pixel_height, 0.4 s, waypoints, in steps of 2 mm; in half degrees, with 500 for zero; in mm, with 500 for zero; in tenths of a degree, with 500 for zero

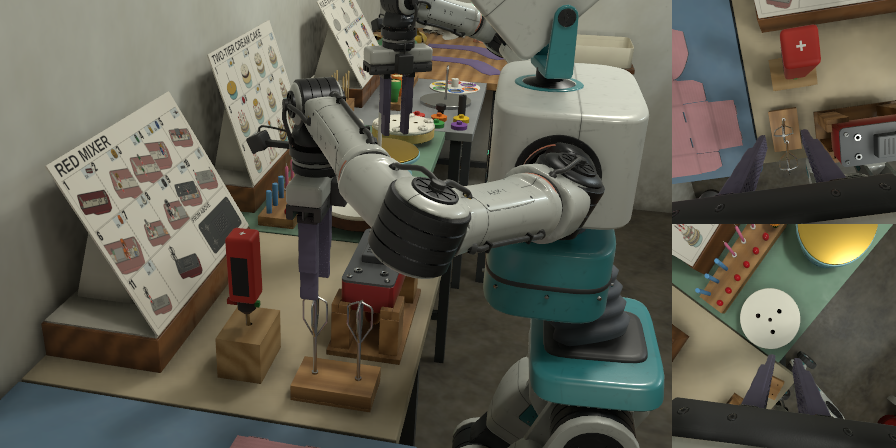R 126 501 1588, 0 100 0, 96 0 29, 30. L -22 545 1014, 0 100 0, 23 0 97, 57. Base. Camera 1549, 1 41 91, 100 -1 0

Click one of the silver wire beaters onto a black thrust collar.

R394127524500500500500 L314319469
